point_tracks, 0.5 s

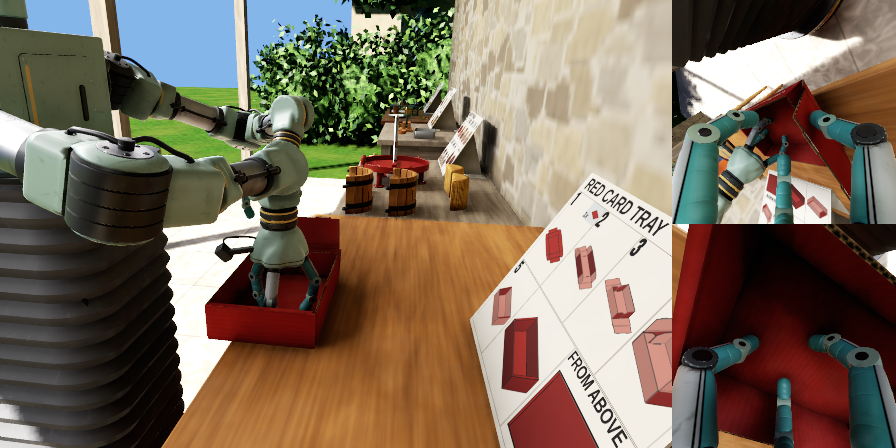R -92 143 802, -1 95 32, 14 -31 94, 64, tips 0 -41 147, 35 20 147, -35 20 147. L -131 -15 959, -15 94 -29, 18 32 93, 65, tips 0 41 147, 35 -20 147, -35 -20 146. Base. Camera 1187, 1 -95 -31
0: (278.6, 241.4, 0.764)
1: (273.8, 320.4, 0.762)
2: (286.4, 296.5, 0.841)
3: (0.000, -0.041, 0.147)
4: (0.035, 0.020, 0.147)
5: (-0.035, 0.020, 0.147)
10: (281.3, 162.0, 0.994)
11: (276.4, 222.5, 0.999)
12: (263.5, 208.5, 0.920)
13: (0.000, 0.041, 0.147)
14: (0.035, -0.020, 0.147)
15: (-0.035, -0.020, 0.146)
base: (0.000, 0.000, 0.000)

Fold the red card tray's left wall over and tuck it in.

0: (278.3, 246.6, 0.766)
1: (273.1, 326.2, 0.762)
2: (286.3, 301.1, 0.845)
3: (0.000, -0.040, 0.146)
4: (0.036, 0.023, 0.148)
5: (-0.037, 0.022, 0.148)
10: (279.7, 160.4, 0.952)
11: (274.5, 223.5, 0.956)
12: (261.0, 209.0, 0.878)
13: (0.000, 0.038, 0.146)
14: (0.035, -0.020, 0.146)
15: (-0.035, -0.020, 0.147)
